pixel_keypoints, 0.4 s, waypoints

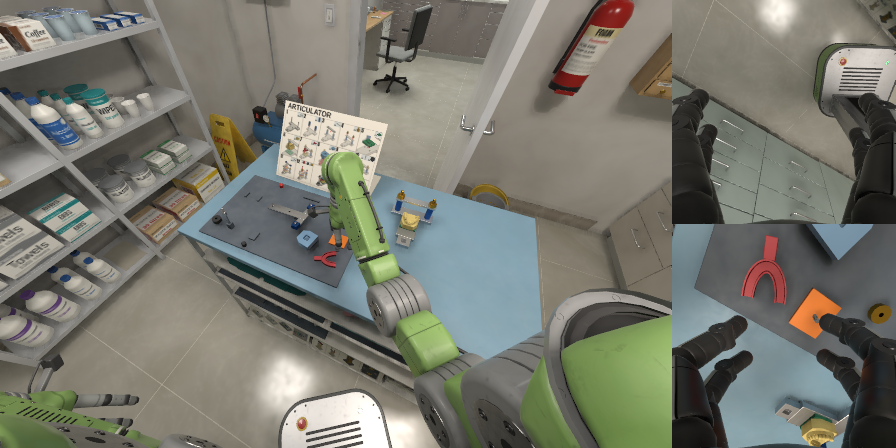R 16 39 750, 1 64 77, -18 -76 63, 62, tips 19 -39 146, 18 39 146, -18 40 146, -18 -40 146. L -485 382 477, 0 64 77, 98 -13 11, 126, tips 18 74 147, 18 -74 147, -18 -74 147, -18 74 147. Base. Head -10 50. Camera 698, 0 -64 -77

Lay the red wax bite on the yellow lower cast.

R485494493485552489487514499t500500500i500500500m500500500r500500500 L193787499292778499211803499 B500500500
